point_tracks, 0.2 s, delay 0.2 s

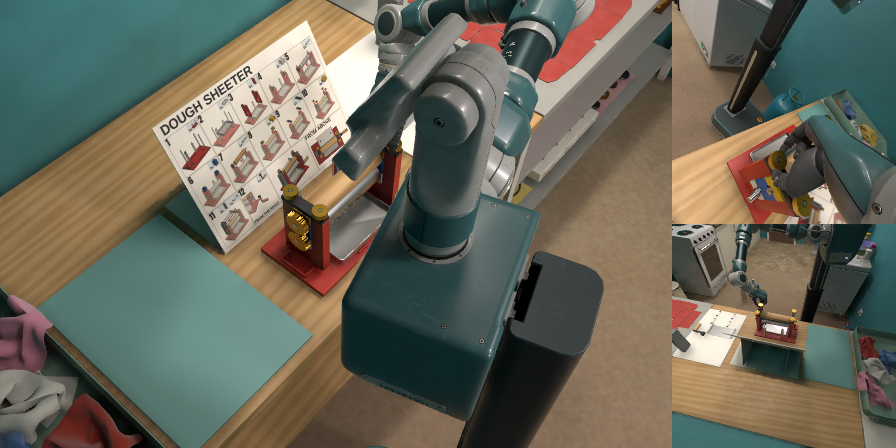R 112 -159 1406, 0 61 79, -18 78 -60, 16, tips 13 24 124, 15 66 125, 6 44 69, -10 42 61, -22 41 55. Base. Camera 1220, 0 -60 -80
0: (396.7, 94.7, 1.311)
1: (393.8, 134.3, 1.417)
2: (391.4, 147.7, 1.396)
3: (0.013, 0.024, 0.124)
4: (0.015, 0.066, 0.125)
5: (0.006, 0.044, 0.069)
6: (-0.010, 0.042, 0.061)
7: (-0.022, 0.041, 0.055)
base: (0.000, 0.000, 0.000)

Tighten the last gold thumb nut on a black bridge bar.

0: (397.4, 95.2, 1.311)
1: (394.6, 134.1, 1.418)
2: (391.9, 148.8, 1.394)
3: (0.016, 0.022, 0.123)
4: (0.015, 0.070, 0.125)
5: (0.006, 0.044, 0.072)
6: (-0.010, 0.042, 0.063)
7: (-0.022, 0.040, 0.057)
base: (0.000, 0.000, -0.001)
